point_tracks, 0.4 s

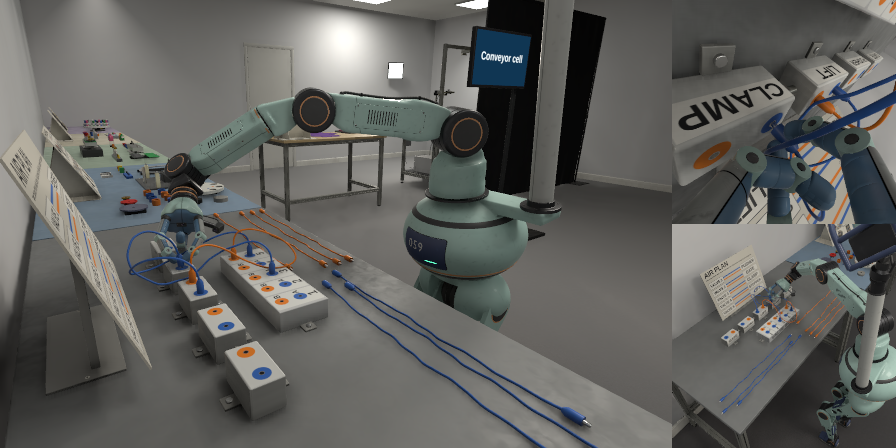R -324 72 839, 18 78 -59, 22 -62 -75, 17, tips 0 29 102, 10 3 143, -11 -1 142. Base. Camera 390, 1 -95 -30
0: (182.2, 213.1, 0.911)
1: (180.2, 262.4, 0.854)
2: (178.9, 252.4, 0.825)
3: (0.000, 0.029, 0.102)
4: (0.010, 0.003, 0.143)
5: (-0.011, -0.001, 0.142)
base: (0.000, 0.000, 0.000)

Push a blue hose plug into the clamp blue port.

0: (182.2, 213.8, 0.910)
1: (180.3, 263.4, 0.853)
2: (179.0, 252.9, 0.824)
4: (0.020, 0.008, 0.142)
5: (-0.022, 0.005, 0.142)
